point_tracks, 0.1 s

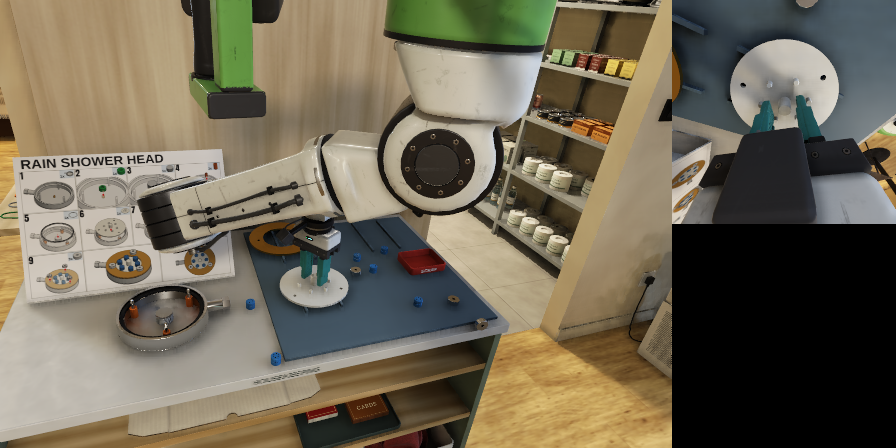R -49 116 988, -7 88 47, 81 33 -48, 34. Base. Camera 1463, 7 -88 -47
0: (316.2, 227.9, 0.931)
1: (304.1, 269.8, 1.001)
2: (323.1, 279.0, 0.975)
base: (0.000, 0.000, 0.000)

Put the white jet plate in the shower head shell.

0: (316.2, 228.8, 0.932)
1: (304.1, 270.5, 1.002)
2: (323.0, 279.7, 0.976)
